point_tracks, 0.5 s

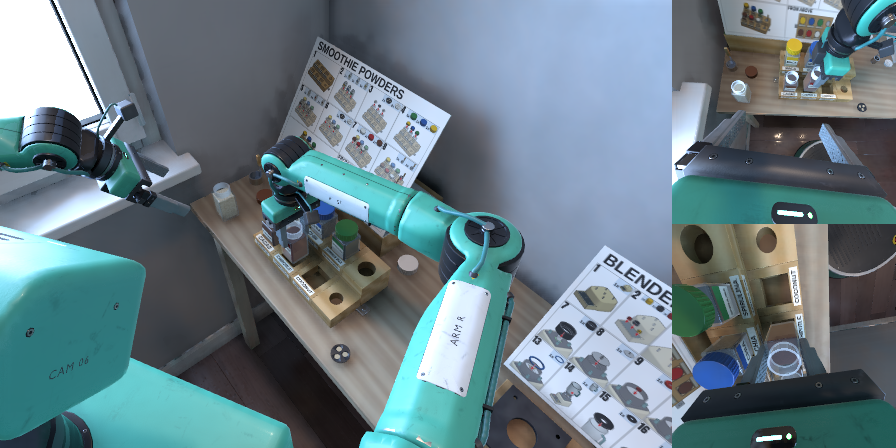R -91 24 926, -2 66 75, -77 47 -43, 45. L -305 -64 791, 51 28 81, 53 64 -55, 110. Base. Camera 1624, 2 -66 -75
0: (289.7, 194.6, 0.836)
1: (305.1, 226.8, 0.940)
2: (280.6, 241.4, 0.912)
10: (108.5, 162.4, 0.693)
11: (181.4, 210.1, 0.755)
12: (158.8, 168.0, 0.827)
base: (0.000, 0.000, 0.000)

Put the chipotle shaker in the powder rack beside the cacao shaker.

0: (290.3, 195.8, 0.837)
1: (304.5, 228.5, 0.940)
2: (282.4, 241.7, 0.914)
